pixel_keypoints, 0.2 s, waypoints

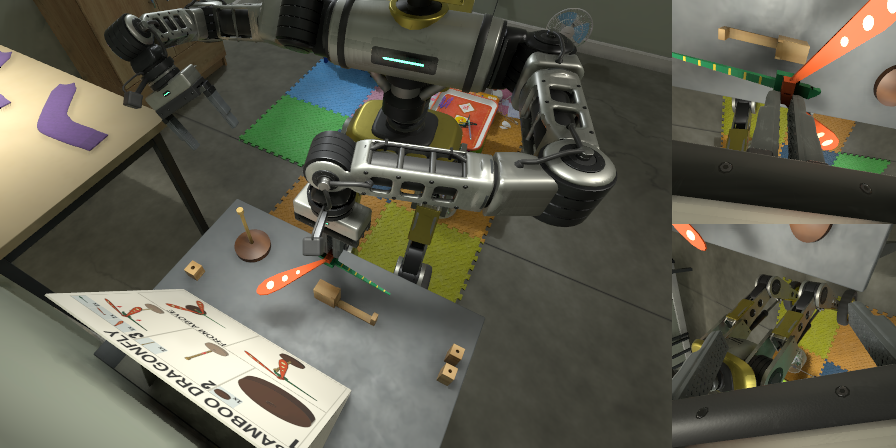R -257 -189 764, 52 67 53, -84 27 48, 109. L -5 41 642, 1 58 82, -86 -41 30, 9. Base. Camera 1526, -1 -58 -82

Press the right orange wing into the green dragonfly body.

R333286498398344501356379499 L495470502491529500501537504 B500500420
